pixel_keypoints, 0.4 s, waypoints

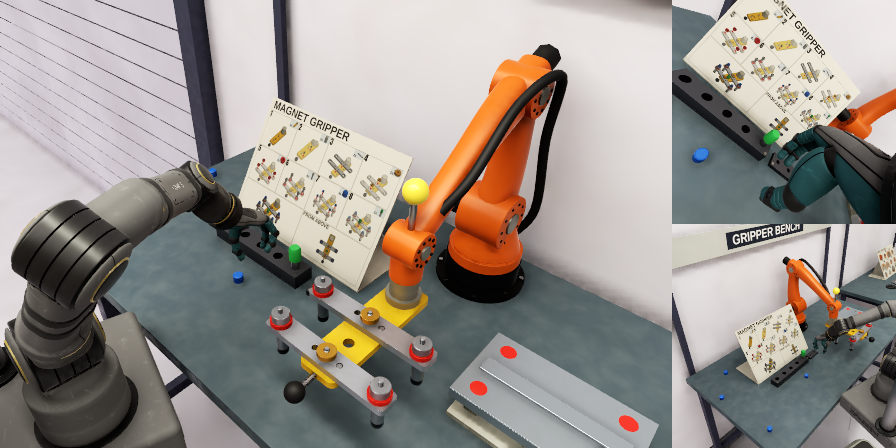R -156 49 1003, -1 81 59, 78 -36 51, 38, tips 13 14 104, 18 64 105, 3 65 105. Base. Camera 782, 1 -80 -60

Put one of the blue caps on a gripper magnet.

R394485614389563608410546605t500500500i500500500m500500500 B500500500
